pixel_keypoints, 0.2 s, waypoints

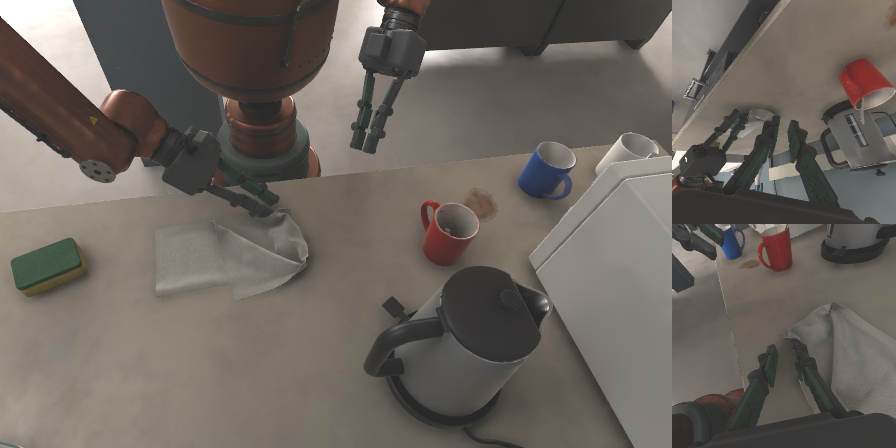R -132 -38 767, 72 45 53, -6 80 -59, 25. L 52 -149 724, -28 93 21, 74 36 -57, 17. Camera 643, 8 -59 -81

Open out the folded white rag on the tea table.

R360391428417446440408473437 L549270501536376501520368501
